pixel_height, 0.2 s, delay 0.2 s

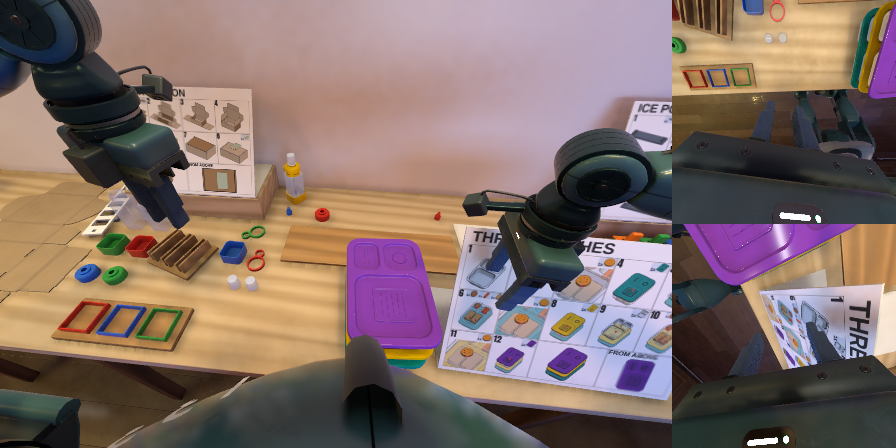R 258 343 215, 0 100 0, 20 0 98, 60. L -227 229 251, 0 100 0, 93 0 -36, 26. Base. Head 6 45. Camera 575, 0 70 71, 100 0 0

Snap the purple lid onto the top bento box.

done
